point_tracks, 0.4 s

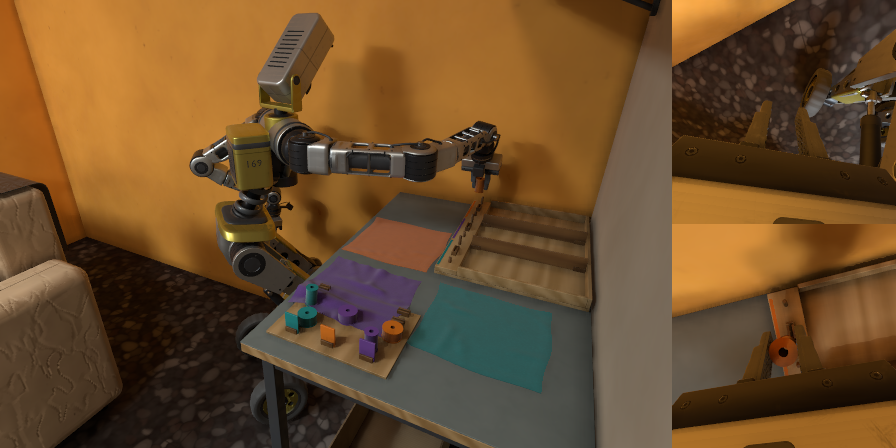R 467 -128 1331, 22 63 74, 88 20 -43, 27. L -273 60 1739, -12 84 52, 45 52 -73, 30. Base. Camera 1321, -1 -90 -44
0: (480.9, 155.7, 1.242)
1: (472.0, 182.4, 1.341)
2: (486.9, 184.8, 1.321)
10: (271.5, 213.0, 1.676)
11: (272.5, 240.5, 1.721)
12: (268.5, 234.1, 1.757)
base: (0.000, 0.000, 0.000)

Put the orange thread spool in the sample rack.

0: (485.1, 156.0, 1.285)
1: (477.1, 182.0, 1.383)
2: (490.0, 184.0, 1.365)
10: (271.6, 213.0, 1.676)
11: (272.5, 240.5, 1.721)
12: (268.5, 234.1, 1.757)
